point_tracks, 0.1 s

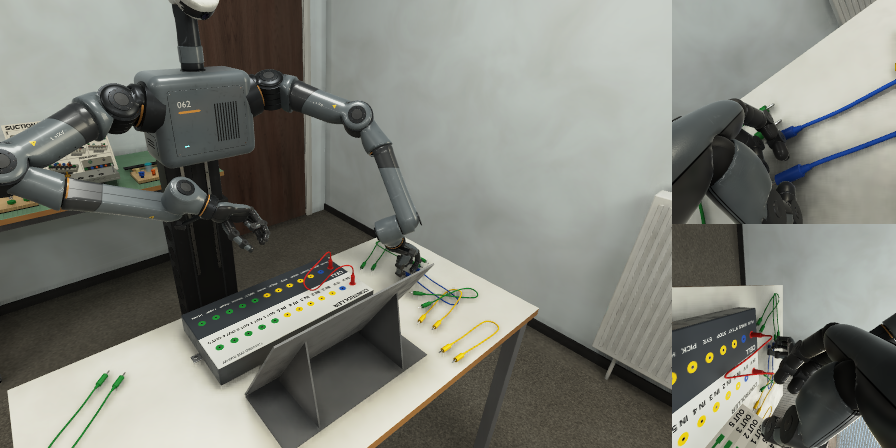R -212 49 1061, 62 78 -2, 51 -39 77, 35, tips 16 21 124, 26 72 124, 6 72 124, -13 40 67. L 232 161 1327, -2 89 46, -68 32 -66, 10, tips 17 -28 109, 26 -65 109, 6 -43 75, -13 -40 67. Base. Camera 763, 2 -89 -46
0: (226.6, 206.1, 1.064)
1: (247.6, 246.1, 1.040)
2: (261.4, 237.3, 1.082)
3: (0.016, 0.021, 0.124)
4: (0.026, 0.072, 0.124)
5: (0.006, 0.072, 0.124)
6: (-0.013, 0.040, 0.067)
10: (409.1, 240.3, 1.272)
11: (402.6, 273.7, 1.317)
12: (407.8, 270.0, 1.337)
13: (0.017, -0.028, 0.109)
14: (0.026, -0.065, 0.109)
15: (0.006, -0.043, 0.075)
16: (-0.013, -0.040, 0.067)
base: (0.000, 0.000, 0.000)

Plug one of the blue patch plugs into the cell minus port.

0: (226.6, 206.1, 1.064)
1: (247.5, 246.1, 1.040)
2: (261.4, 237.3, 1.082)
6: (-0.013, 0.041, 0.067)
10: (408.3, 242.5, 1.276)
11: (401.9, 275.8, 1.321)
12: (407.2, 272.0, 1.341)
13: (0.017, -0.027, 0.108)
14: (0.026, -0.066, 0.109)
